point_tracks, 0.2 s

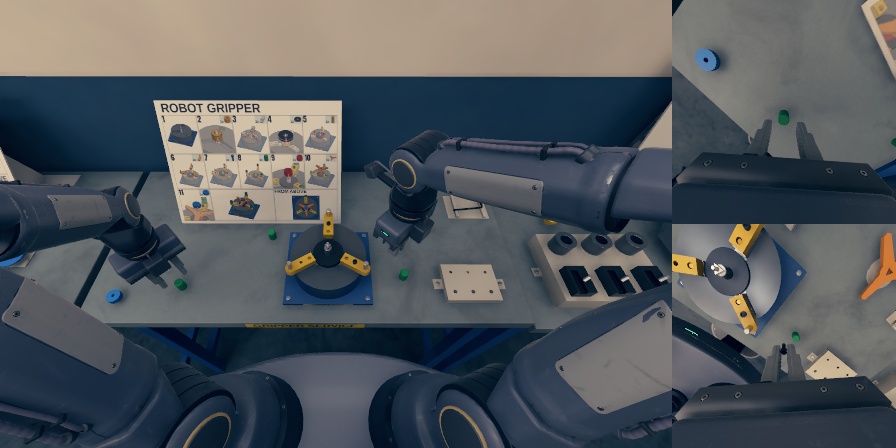R 120 45 588, 1 58 81, 72 -57 40, 9. L -354 111 640, 0 58 81, 71 -57 41, 35. Base. Head 0 54. Camera 645, 0 -58 -81
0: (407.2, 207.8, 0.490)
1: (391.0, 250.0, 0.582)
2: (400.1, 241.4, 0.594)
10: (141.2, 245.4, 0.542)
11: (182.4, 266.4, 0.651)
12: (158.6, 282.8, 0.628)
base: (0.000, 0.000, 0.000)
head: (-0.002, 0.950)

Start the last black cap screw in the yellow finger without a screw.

0: (375.0, 204.9, 0.481)
1: (365.8, 247.6, 0.574)
2: (370.2, 239.9, 0.584)
10: (141.2, 245.4, 0.542)
11: (182.5, 266.4, 0.651)
12: (158.6, 282.9, 0.628)
